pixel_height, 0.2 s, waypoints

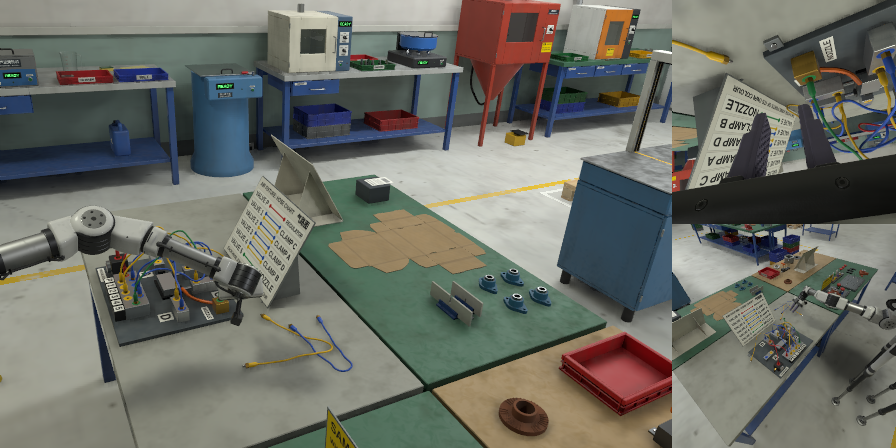R -223 864 1352, -19 66 73, -97 0 -25, 28. Base. Camera 1003, 2 43 90, 100 -5 0

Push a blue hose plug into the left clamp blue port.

R237294138500500500500 B551488500
